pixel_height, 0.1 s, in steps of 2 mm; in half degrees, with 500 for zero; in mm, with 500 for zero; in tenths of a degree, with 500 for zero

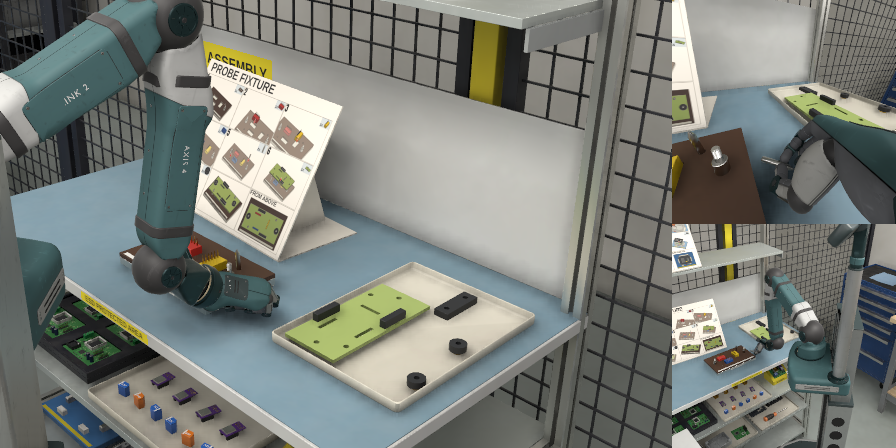R -128 754 1275, 1 78 63, 100 0 -1, 0, tips 18 35 106, 19 54 107, 7 44 68. Base. Camera 1608, 1 42 91, 100 -1 0

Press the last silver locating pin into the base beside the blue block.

R250301434500500500501t500502499i501498499m500500500 B500500500
